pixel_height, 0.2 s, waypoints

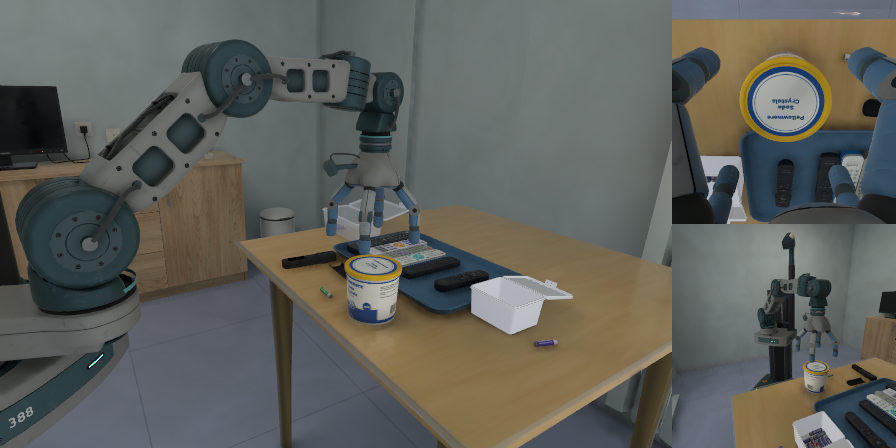R 73 262 787, 0 100 0, 24 0 97, 143, tips 0 -81 157, 81 0 157, 0 81 157, -81 0 157. Camera 443, 0 30 95, 100 -1 0

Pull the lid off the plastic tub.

R371235174500500500499t500500500i499500500m500499500r501500500
